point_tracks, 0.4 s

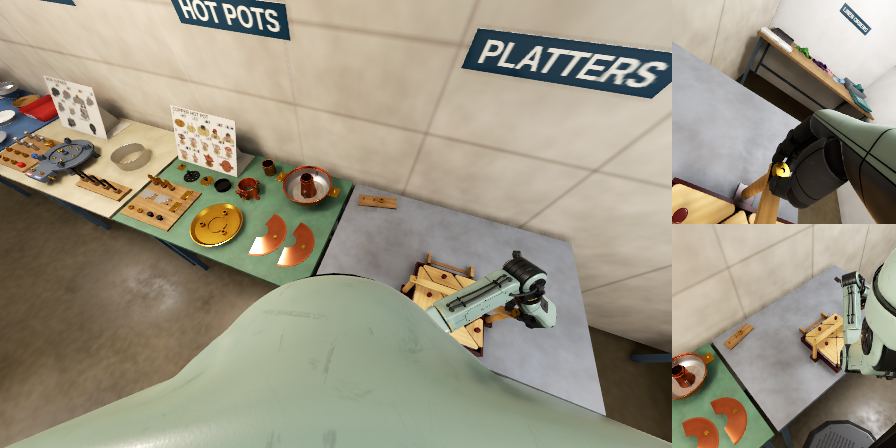R 588 286 734, 1 53 85, 87 41 -27, 17, tips 21 38 148, 32 74 151, 8 75 150, -13 52 68. Base. Camera 1775, 0 -54 -84
0: (543.2, 301.8, 0.632)
1: (508.5, 307.5, 0.738)
2: (520.7, 313.3, 0.729)
3: (0.021, 0.038, 0.148)
4: (0.032, 0.074, 0.151)
5: (0.008, 0.075, 0.150)
6: (-0.013, 0.052, 0.068)
base: (0.000, 0.000, 0.000)

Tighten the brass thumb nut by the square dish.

0: (543.2, 301.0, 0.632)
1: (511.2, 307.2, 0.738)
2: (517.7, 312.7, 0.729)
3: (0.024, 0.062, 0.140)
4: (0.029, 0.057, 0.145)
5: (0.008, 0.063, 0.146)
